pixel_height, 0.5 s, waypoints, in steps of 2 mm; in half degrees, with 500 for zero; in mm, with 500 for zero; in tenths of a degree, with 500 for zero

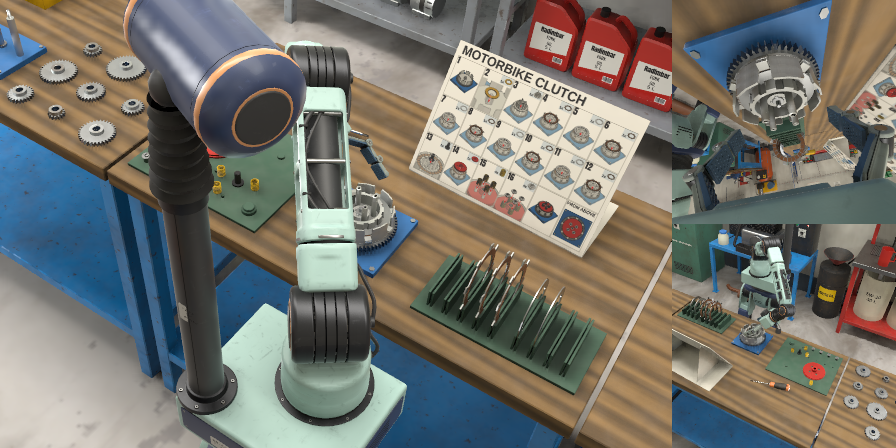R 108 1129 1157, 58 71 -40, 56 1 83, 133. Base. Camera 2113, 3 72 69, 100 -5 0

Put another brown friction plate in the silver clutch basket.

R393190522496500495500 B500500500
